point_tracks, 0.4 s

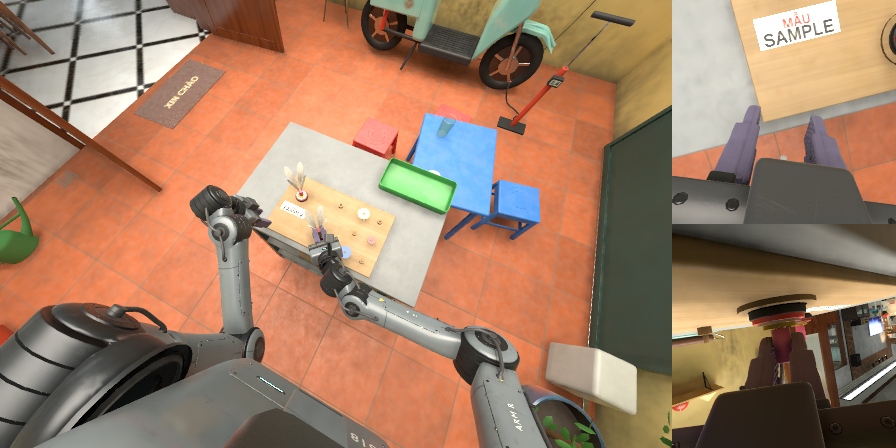R -59 24 759, -28 -62 73, -95 29 -12, 15. L -242 -20 734, 27 14 95, 64 72 -28, 42. Camera 769, 0 -36 -93
0: (326.6, 255.8, 0.671)
1: (322.6, 228.5, 0.761)
2: (312.7, 231.6, 0.757)
10: (236.0, 209.9, 0.619)
11: (266.4, 223.8, 0.725)
12: (256.1, 210.3, 0.743)

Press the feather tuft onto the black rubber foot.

0: (326.7, 256.1, 0.674)
1: (325.6, 227.9, 0.765)
2: (309.8, 232.8, 0.758)
